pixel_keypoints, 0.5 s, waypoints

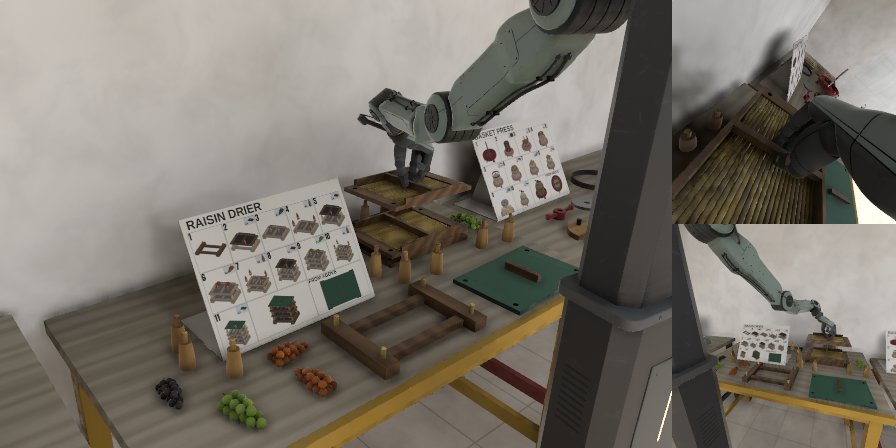R 205 -123 1731, -1 91 41, 77 -25 58, 7, tips 20 42 148, 31 67 150, 8 68 149, -14 52 67. Base. Camera 782, 1 -91 -41

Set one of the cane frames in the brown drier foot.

R607416404601483408606481406t502517494i498491497m499493497r500500500
